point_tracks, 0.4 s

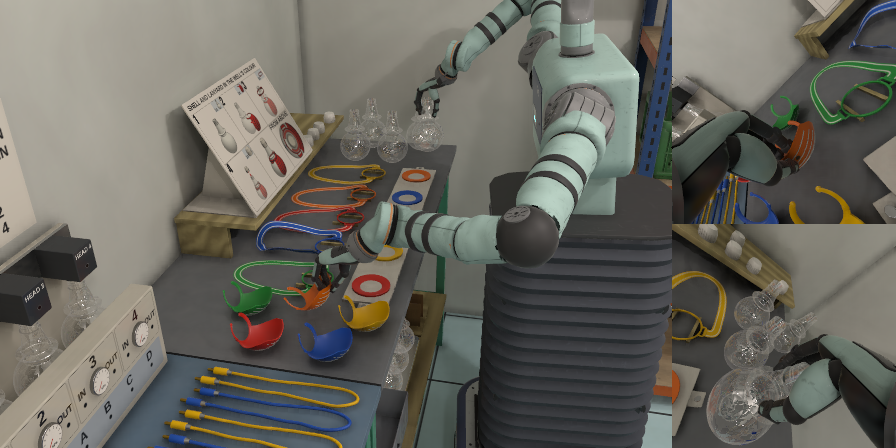R 269 -331 1951, 4 89 46, -70 -30 65, 33, tips 13 14 104, 20 59 105, 5 59 105. L -13 125 1310, -11 85 52, 98 19 -10, 0, tips 12 -34 103, 21 -43 105, 3 -43 104. Base. Camera 1596, -5 -88 -47
0: (427.2, 70.6, 1.897)
1: (433.1, 112.8, 1.934)
2: (419.1, 109.3, 1.968)
3: (0.013, 0.014, 0.104)
4: (0.020, 0.059, 0.105)
5: (0.005, 0.059, 0.105)
10: (335.5, 235.6, 1.248)
11: (333.5, 287.2, 1.309)
12: (323.7, 285.2, 1.311)
13: (0.012, -0.034, 0.103)
14: (0.021, -0.043, 0.105)
15: (0.003, -0.043, 0.104)
base: (0.000, 0.000, 0.000)

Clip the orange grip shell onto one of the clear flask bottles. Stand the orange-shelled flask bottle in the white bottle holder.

0: (411.7, 59.3, 1.831)
1: (412.5, 103.8, 1.848)
2: (401.6, 102.4, 1.871)
3: (0.016, 0.041, 0.097)
4: (0.018, 0.045, 0.102)
5: (0.005, 0.045, 0.100)
10: (346.2, 194.2, 1.259)
11: (349.4, 235.2, 1.349)
12: (339.7, 233.9, 1.351)
13: (0.016, -0.055, 0.092)
14: (0.018, -0.033, 0.100)
15: (0.004, -0.033, 0.099)
